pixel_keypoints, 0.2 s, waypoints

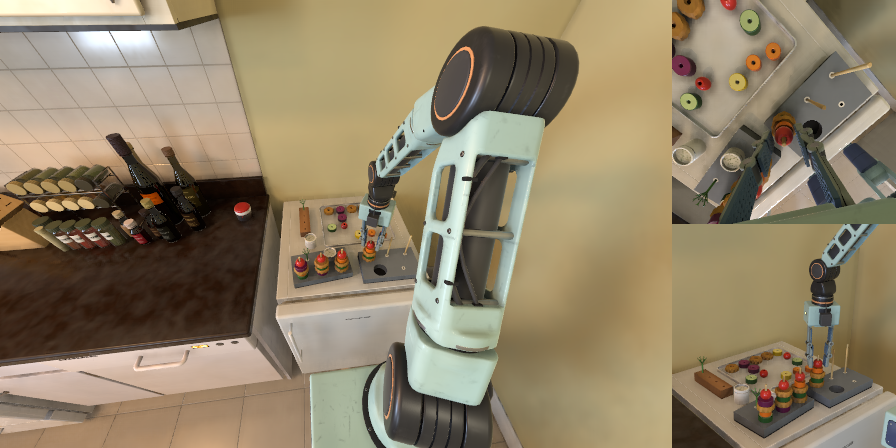R 122 64 775, 0 69 72, 92 29 -28, 37. Base. Camera 718, 0 -70 -72

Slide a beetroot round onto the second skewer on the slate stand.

R538488497526521497542529497 B500500500
